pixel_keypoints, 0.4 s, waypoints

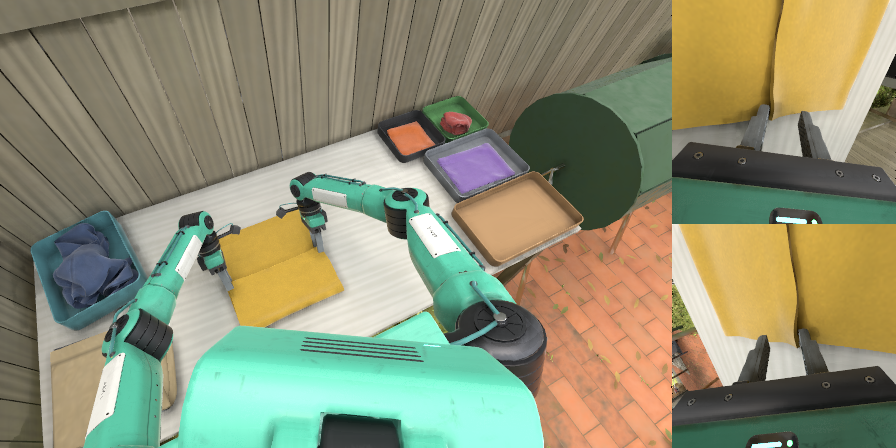R -59 71 1170, 17 89 43, -38 -35 86, 36. L -329 179 1095, 29 84 46, 38 34 -86, 36. Base. Camera 1067, 2 -53 -85

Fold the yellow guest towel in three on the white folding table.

R474476467483532481475515486 L375534466393588482389568487 B500500500
